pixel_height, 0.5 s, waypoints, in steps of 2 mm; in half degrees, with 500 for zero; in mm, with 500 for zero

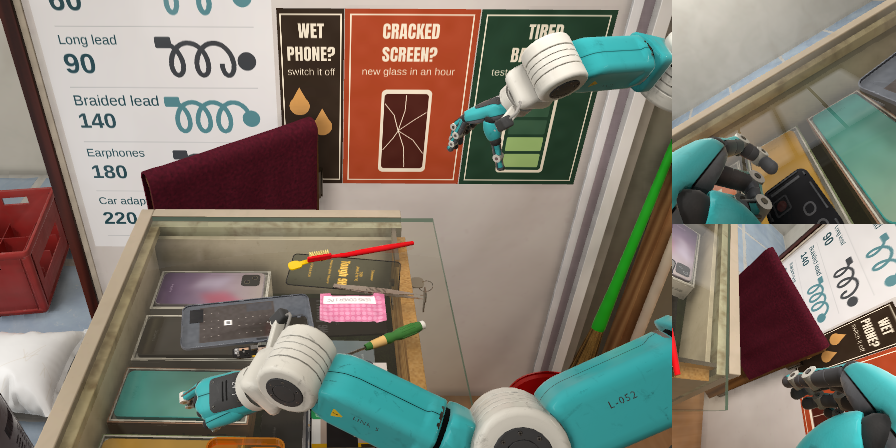R 190 416 746, 0 100 0, -71 0 71, 63, tips 10 -8 81, 14 69 82, 3 70 83, -8 70 80, -19 69 68. L -120 566 453, -5 91 42, 99 0 12, 32, tips 11 -2 73, 10 -60 73, 4 -29 46, -6 -27 40, -14 -26 37. Camera 1519, 0 58 81, 100 0 0

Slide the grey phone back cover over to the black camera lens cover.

R475154552500500500500 L223394484500500500501t500501499i500500500m500500503r500500502l500500502
